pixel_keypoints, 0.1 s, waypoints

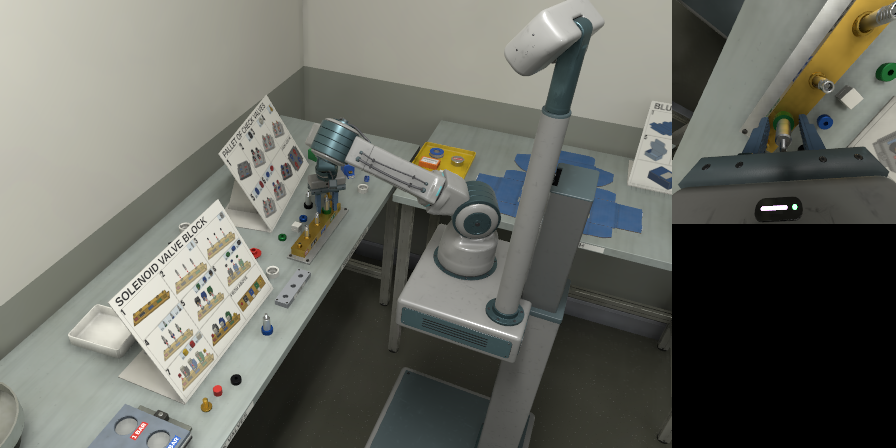R -30 -52 1897, -1 80 60, -95 18 -25, 42. Base. Camera 1148, 1 -80 -60

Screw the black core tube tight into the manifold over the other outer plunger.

R490423497499468497480473497 B500500500
